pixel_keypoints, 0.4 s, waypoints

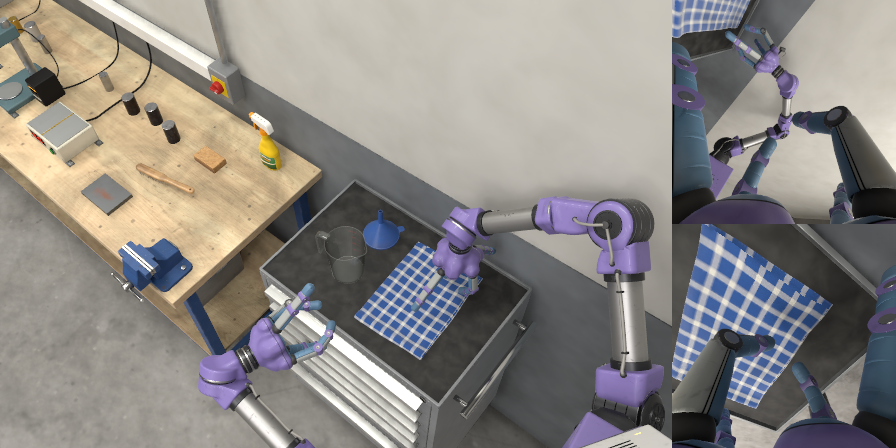R 335 163 1788, 7 59 81, 60 62 -50, 43, tips 0 -31 179, 146 0 158, 0 31 179, -146 0 157. L -33 216 1473, 85 -46 25, -52 -67 54, 40, tips 0 30 179, 144 0 159, 0 -29 179, -144 0 159. Camera 1640, -7 -59 -81

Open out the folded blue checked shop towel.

R620550500607583493626585507t500500500i501500499m500499500r500500500 L440675500t500500500i503500497m500500500r497500497
